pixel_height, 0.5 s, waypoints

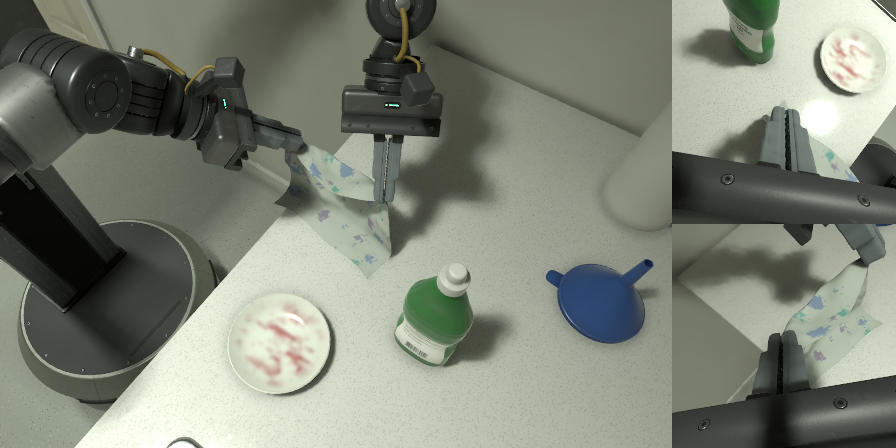R -55 508 428, 78 59 20, 25 0 -97, 2. L 63 507 348, -3 80 -60, -100 0 6, 2. Camera 651, 1 86 51, 100 -1 0

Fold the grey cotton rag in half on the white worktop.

R315139089501496498501 L401185089501505500498
